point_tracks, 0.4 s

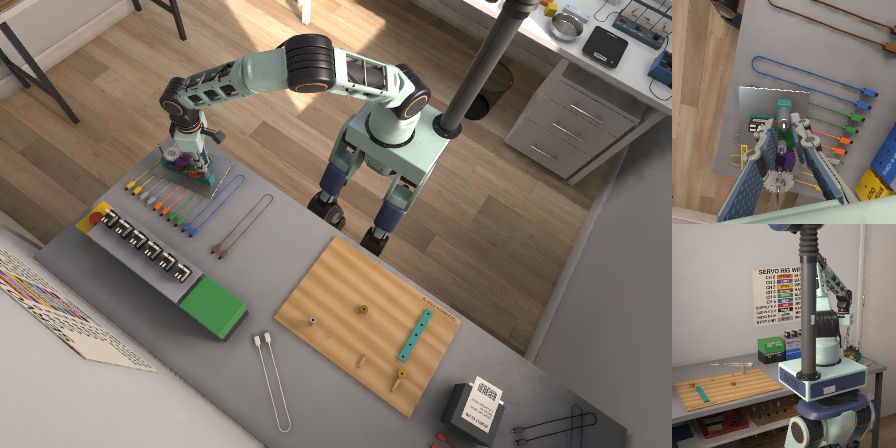R -393 -181 1176, -11 39 91, -4 92 -40, 20. Base. Camera 1173, 11 -40 -91
0: (192.7, 137.3, 1.067)
1: (202.7, 155.5, 1.185)
2: (200.3, 167.2, 1.168)
base: (0.000, 0.000, 0.000)

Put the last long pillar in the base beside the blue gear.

0: (192.6, 136.7, 1.064)
1: (202.6, 155.1, 1.181)
2: (200.3, 166.8, 1.165)
